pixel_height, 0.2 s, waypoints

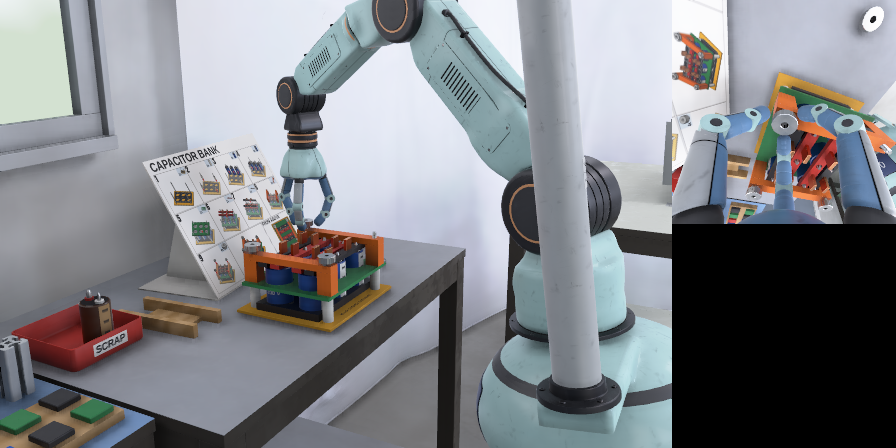R -71 362 1367, 0 100 0, 76 0 -65, 37, tips 0 -27 146, 23 13 147, -23 13 146. Base. Camera 493, -1 26 97, 100 2 0

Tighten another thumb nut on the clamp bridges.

R304219132500485500501t500500500i501500500m499501500 B500500500
